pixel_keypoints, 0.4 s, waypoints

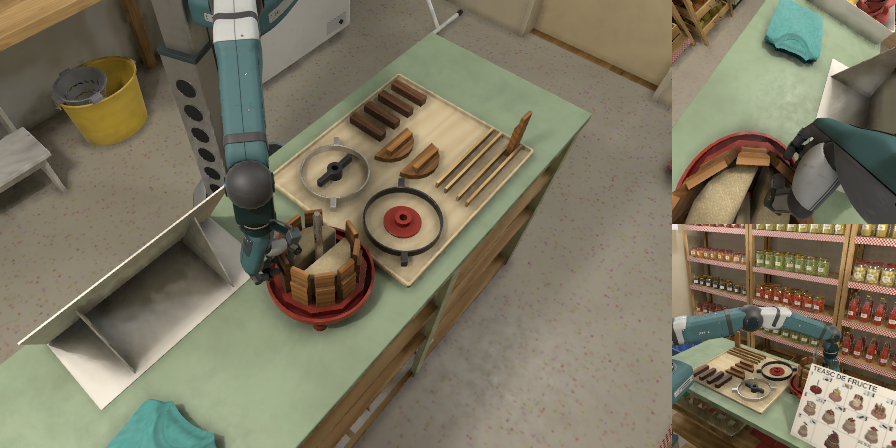R -94 78 987, 54 25 81, -70 67 25, 14, tips 18 27 107, 18 66 108, 6 44 69. Base. Camera 992, 0 -56 -83

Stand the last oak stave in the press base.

R420499386460502415452523409t500500500i499500500m500500504 B500500500
